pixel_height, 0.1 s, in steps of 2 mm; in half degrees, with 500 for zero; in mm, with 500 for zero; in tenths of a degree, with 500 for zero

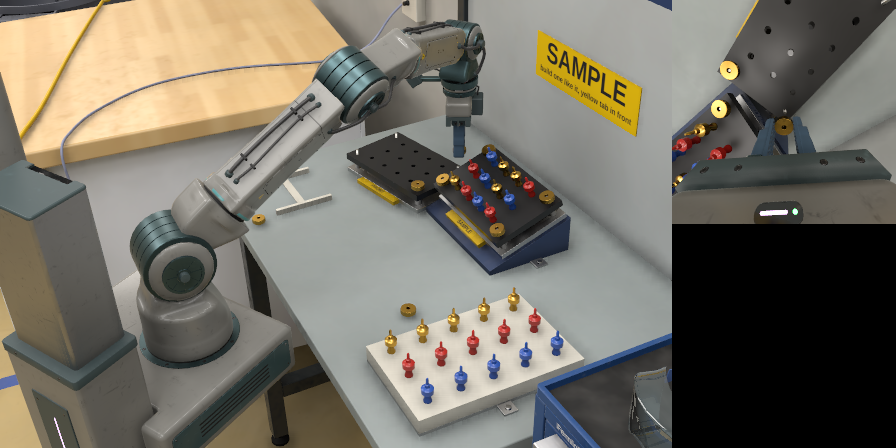R 179 883 1583, 0 100 0, 15 1 99, 25. Base. Camera 1782, -4 55 83, 100 7 0

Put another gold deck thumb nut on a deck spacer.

R458149445500500500475 B500500500
